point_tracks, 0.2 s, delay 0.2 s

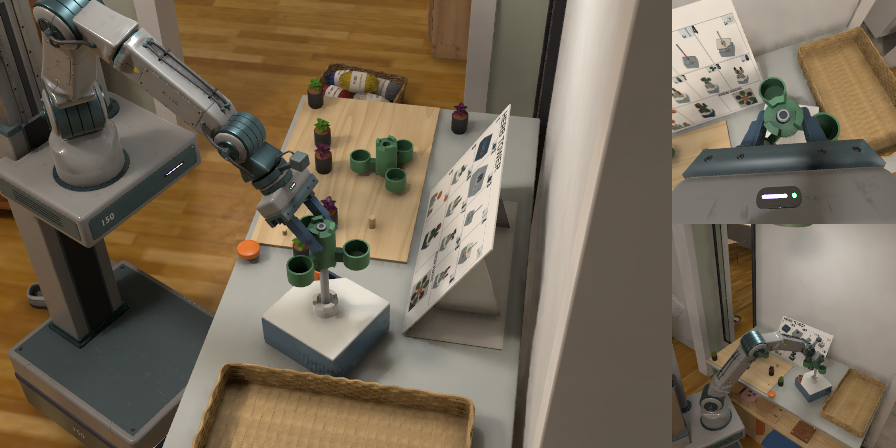R -24 21 1613, 61 73 30, -44 63 -64, 46. Camera 1399, -3 -72 -69
0: (277.7, 183.3, 1.577)
1: (329.7, 222.8, 1.634)
2: (312.4, 247.2, 1.592)

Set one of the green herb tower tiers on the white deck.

0: (280.2, 211.5, 1.622)
1: (329.4, 250.8, 1.676)
2: (315.1, 271.6, 1.641)
